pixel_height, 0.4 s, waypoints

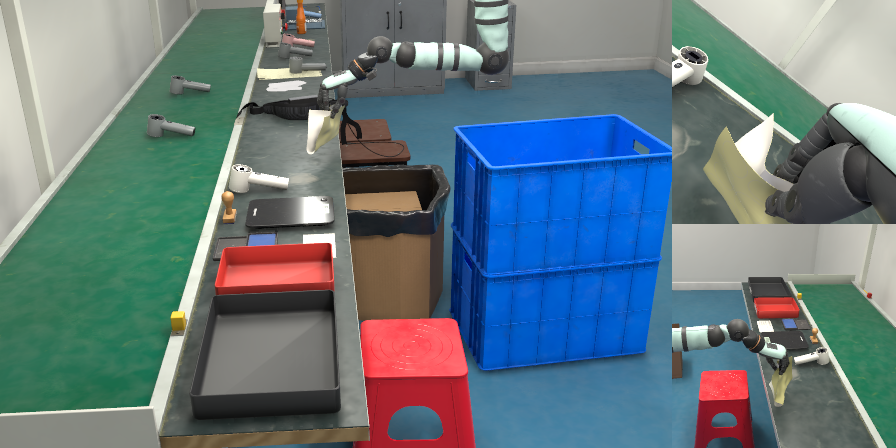R -45 648 2193, -22 98 -1, -98 -22 -3, 0, tips 15 37 125, 21 51 126, 5 50 125, -11 47 122, -28 48 109. Base. Camera 792, -2 42 91, 100 4 0

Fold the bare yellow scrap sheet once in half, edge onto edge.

R320111148501500465500t502516495i499490496m500497498r500499500l500500500 B500500500
